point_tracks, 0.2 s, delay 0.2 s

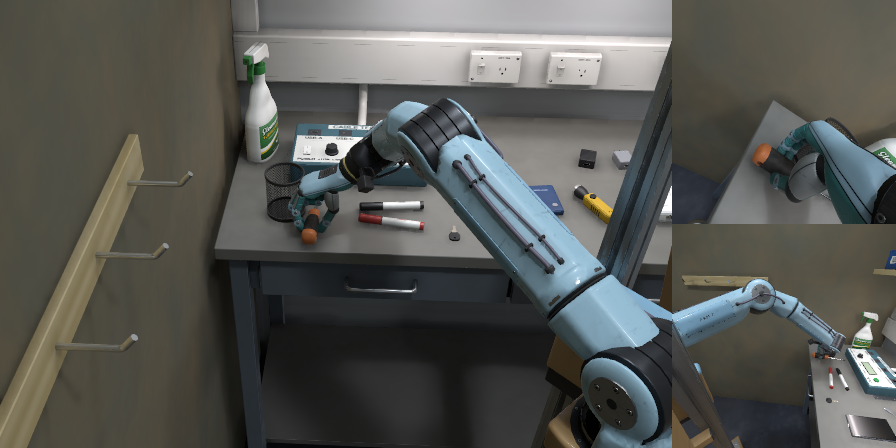R -49 1 1697, -16 81 56, -98 -19 0, 23, tips 15 28 124, 23 66 125, 7 66 125, -10 40 61, -20 39 55. Camera 1064, 0 -79 -61
0: (319.9, 173.1, 1.629)
1: (321.4, 225.4, 1.697)
2: (300.4, 221.2, 1.697)
3: (0.015, 0.028, 0.124)
4: (0.023, 0.066, 0.125)
5: (0.007, 0.066, 0.125)
6: (-0.010, 0.040, 0.061)
7: (-0.020, 0.039, 0.055)

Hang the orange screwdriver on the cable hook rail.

0: (323.2, 160.5, 1.610)
1: (320.9, 213.3, 1.678)
2: (307.1, 210.5, 1.678)
3: (0.019, 0.064, 0.108)
4: (0.021, 0.048, 0.119)
5: (0.005, 0.046, 0.117)
6: (-0.010, 0.041, 0.057)
7: (-0.021, 0.039, 0.053)
